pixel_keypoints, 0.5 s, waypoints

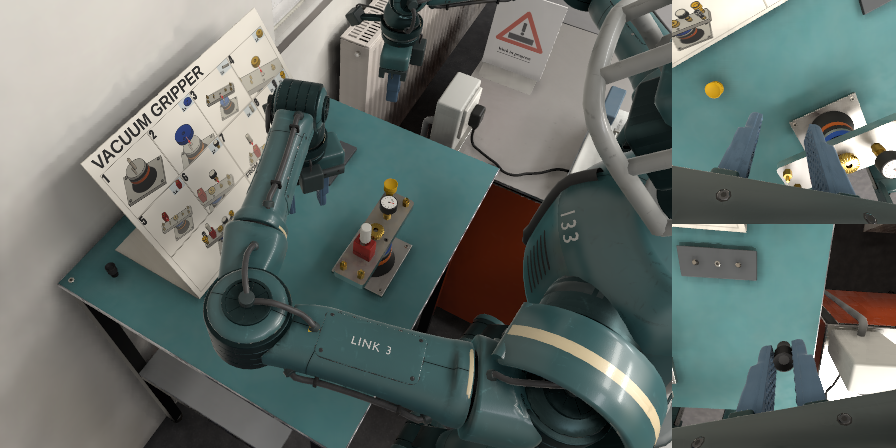R 106 -247 1071, -1 56 83, 23 -80 55, 16. L -48 -37 925, -1 56 83, 94 -27 20, 40. Base. Camera 892, 1 -57 -82

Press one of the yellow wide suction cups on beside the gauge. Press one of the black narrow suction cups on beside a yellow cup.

R582330375572419388573398387 L407472526434529522398544523
